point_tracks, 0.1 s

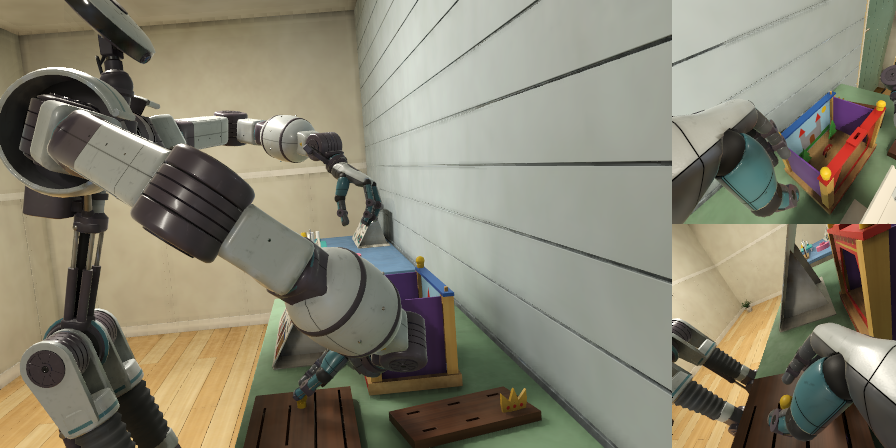R -61 316 1046, -77 63 10, 8 -5 99, 24, tips 22 27 153, 22 90 155, 9 54 92. L 54 -15 1450, -3 99 -16, -91 4 41, 38, tips 21 -29 153, 30 -87 154, 6 -87 155. Base. Camera 1252, -9 -99 -11
0: (351.1, 347.5, 1.034)
1: (302.0, 388.7, 1.024)
2: (305.2, 380.7, 1.068)
3: (0.022, 0.027, 0.153)
4: (0.022, 0.090, 0.155)
5: (0.009, 0.054, 0.092)
10: (356.0, 174.7, 1.470)
11: (345.0, 218.0, 1.462)
12: (364.7, 217.2, 1.438)
13: (0.021, -0.029, 0.153)
14: (0.030, -0.087, 0.154)
15: (0.006, -0.087, 0.155)
base: (0.000, 0.000, 0.000)

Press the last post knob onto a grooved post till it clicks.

0: (344.7, 339.8, 1.031)
1: (300.4, 386.0, 1.024)
2: (304.6, 378.4, 1.068)
3: (0.022, 0.028, 0.153)
4: (0.022, 0.089, 0.155)
10: (355.9, 174.8, 1.469)
11: (344.9, 218.2, 1.462)
12: (364.6, 217.3, 1.438)
